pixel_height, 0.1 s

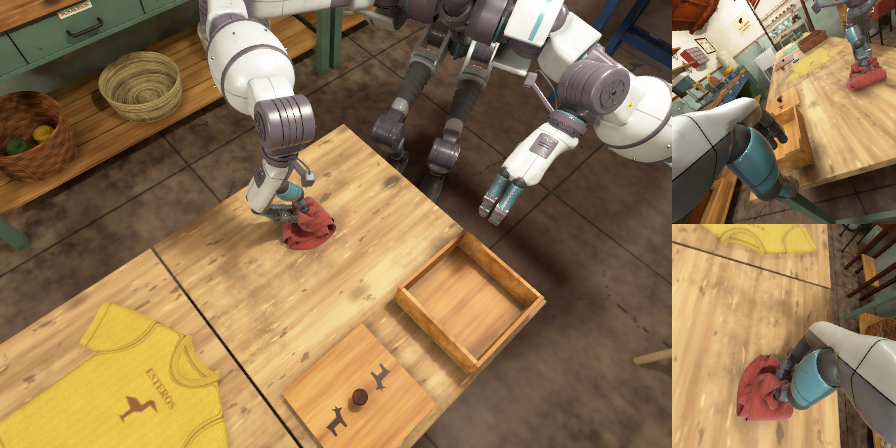R -60 795 485, 45 89 12, -85 46 -24, 0, tips 19 43 154, 32 62 154, 6 65 155. L 349 717 473, -11 98 -14, 61 17 77, 60, tips 21 -18 153, 30 -98 154, 5 -98 154. Camera 855, 3 87 50, 100 -4 0

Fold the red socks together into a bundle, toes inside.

R291213057502495495499t506531488i497484492m501490495 L498199138500500500501t500500500i500500500m500500500
